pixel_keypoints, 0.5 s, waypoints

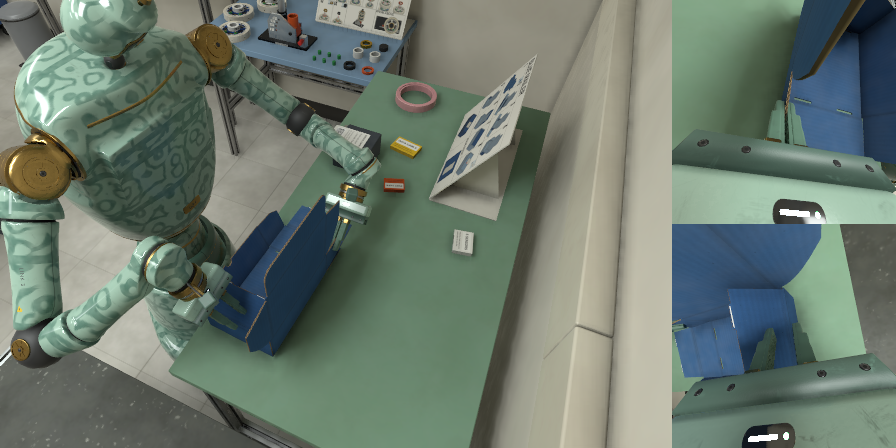R -205 189 899, 50 59 63, -43 80 -41, 24. L -5 53 1097, -33 94 7, -91 -34 24, 2. Base. Camera 1726, -1 -62 -78

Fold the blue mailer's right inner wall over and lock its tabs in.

R364592520412615527388670497 L513463500494530500499532501 B500500500
